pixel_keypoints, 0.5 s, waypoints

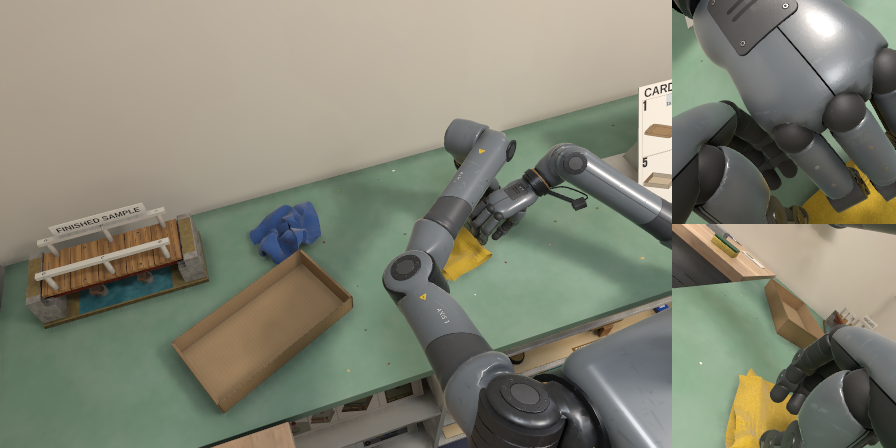R 341 26 1191, -26 70 66, -89 10 -45, 24, tips 17 26 123, 25 67 125, 6 67 124, -14 67 121. L 308 -32 1240, -26 71 65, -89 9 -45, 25, tips 17 -26 123, 25 -67 124, 6 -67 124, -14 -67 121. Camera 1027, -7 -63 -77

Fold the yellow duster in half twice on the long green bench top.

R679453494664509497646515496t500500500i500500500m500500500r500500500 L650413487621476492640471491t500500500i500500500m500499500r500500501
